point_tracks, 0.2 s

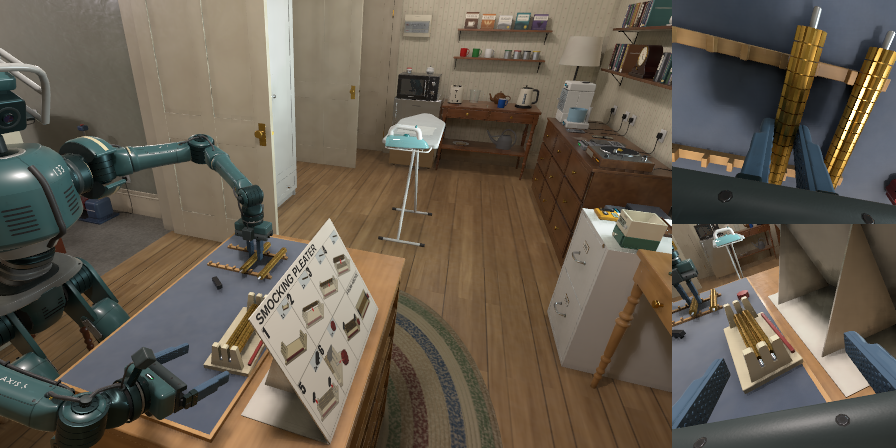R -259 269 733, 54 -10 83, 82 28 -50, 110. L -262 102 1246, -2 89 45, 95 16 -27, 20. Base. Camera 1534, 2 -89 -45
0: (140.0, 391.8, 0.633)
1: (179.8, 347.8, 0.765)
2: (223.2, 379.1, 0.700)
10: (252.2, 221.2, 1.193)
11: (260.4, 255.2, 1.241)
12: (249.6, 253.0, 1.252)
base: (0.000, 0.000, 0.000)

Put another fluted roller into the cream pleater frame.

0: (139.6, 391.7, 0.632)
1: (179.5, 347.7, 0.765)
2: (222.9, 379.0, 0.699)
10: (251.0, 216.6, 1.176)
11: (256.9, 250.6, 1.227)
12: (251.3, 249.5, 1.233)
